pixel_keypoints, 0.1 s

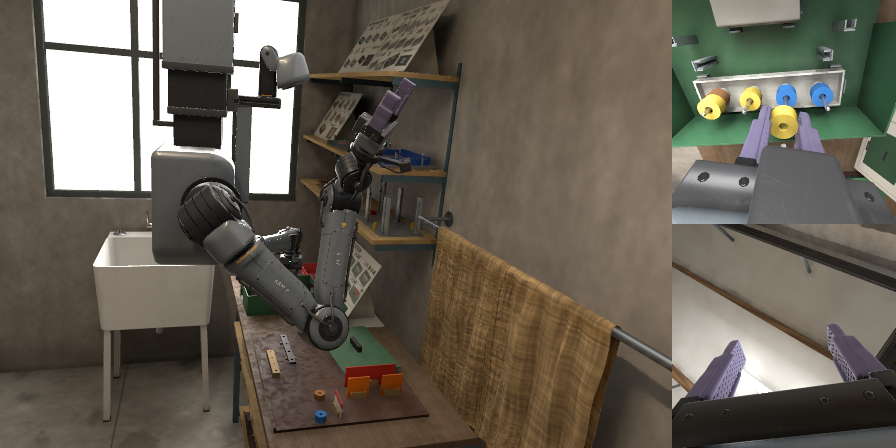R 123 -254 979, 41 -69 -59, 39 -46 80, 94. L -195 252 2138, -8 96 25, 100 6 7, 30. Base. Camera 914, 8 -96 -25

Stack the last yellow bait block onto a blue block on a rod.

R535375500554314500571292500 L456546500456587500453587501 B530504500
